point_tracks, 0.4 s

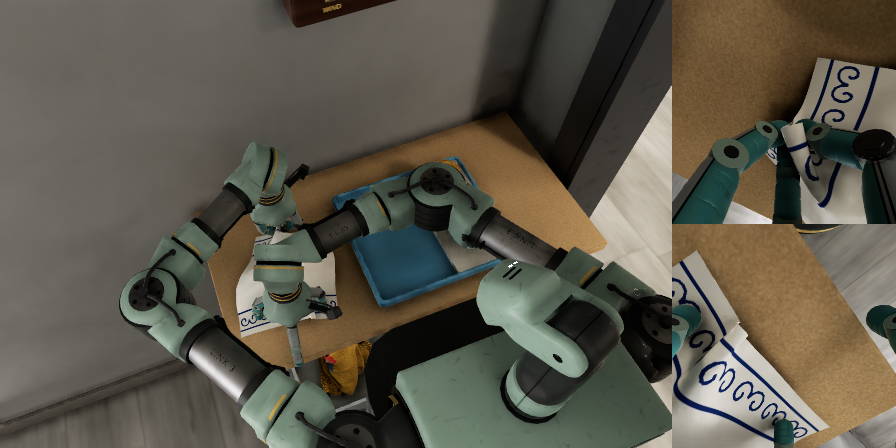R -84 198 1053, 3 57 82, -76 54 -35, 130, tips 0 -73 147, 63 36 147, -63 36 147. L -125 4 1134, 0 42 91, 98 20 -9, 2, tips 0 16 146, 5 2 148, -4 2 148. Base. Camera 1006, -5 -54 -84
0: (285.8, 296.1, 0.955)
1: (321.7, 301.7, 1.080)
2: (261.3, 348.4, 1.027)
3: (0.000, -0.073, 0.147)
4: (0.063, 0.036, 0.147)
5: (-0.063, 0.036, 0.147)
10: (269.3, 198.8, 1.025)
11: (280.4, 225.9, 1.133)
12: (270.4, 223.8, 1.135)
13: (0.000, 0.016, 0.146)
14: (0.005, 0.002, 0.148)
15: (-0.004, 0.002, 0.148)
base: (0.000, 0.000, 0.000)

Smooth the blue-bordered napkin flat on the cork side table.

0: (283.6, 296.4, 0.958)
1: (321.2, 301.6, 1.081)
2: (261.1, 348.7, 1.031)
10: (269.4, 198.8, 1.025)
11: (283.5, 226.5, 1.133)
12: (267.3, 223.1, 1.136)
13: (0.000, 0.004, 0.140)
14: (-0.019, 0.011, 0.132)
15: (0.018, 0.011, 0.132)
